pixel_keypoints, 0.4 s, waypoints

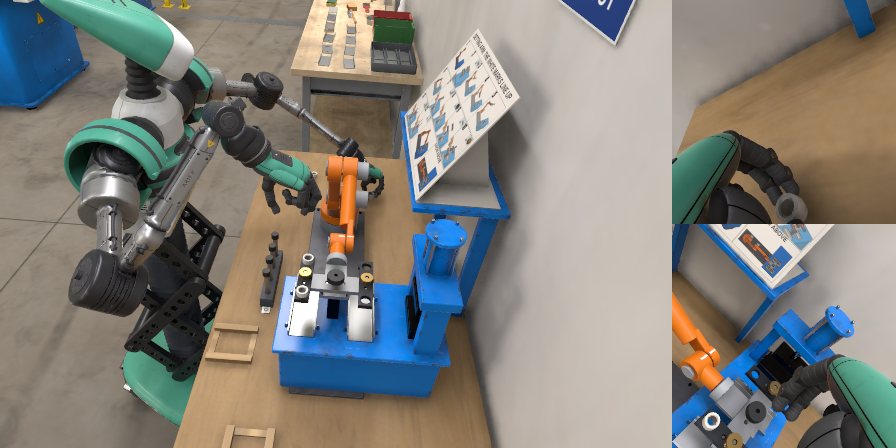R -87 -33 857, -5 76 64, 99 -6 15, 37, tips 15 21 124, 24 73 125, 7 73 126, -10 40 66, -21 39 60. L 129 -112 1659, -7 76 65, -93 18 -31, 18, tips 15 -31 124, 24 -64 125, 6 -63 125, -10 -40 61, -21 -39 56. Base. Camera 1005, 6 -76 -64

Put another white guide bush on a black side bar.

R453392500t500499500i500500500m500501500r500500500l500501500 L535387457527431461533429458t502482495i499510497m500508498r500500497l500500497 B500500500
